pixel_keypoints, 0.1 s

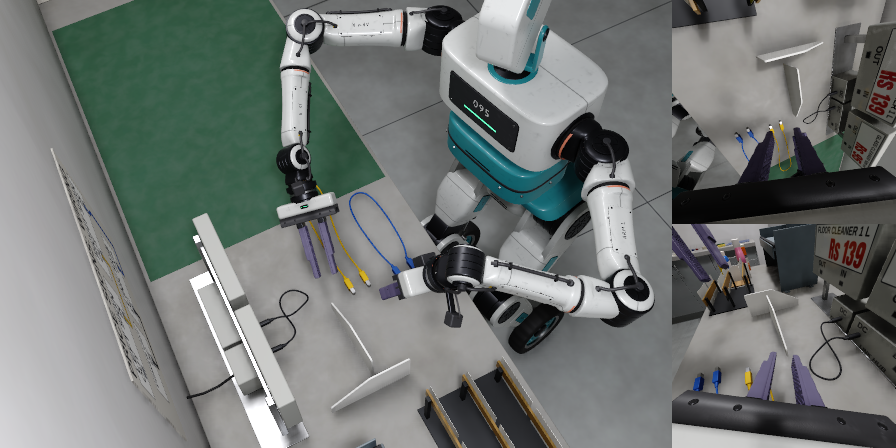R -24 104 1650, 27 96 7, -95 25 21, 28. L 119 134 1476, -39 24 89, -88 19 -44, 36. Base. Camera 1522, -8 -53 -85

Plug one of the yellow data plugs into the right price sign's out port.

R477490496503561502482569499 L597584497555602498577587498 B500500500
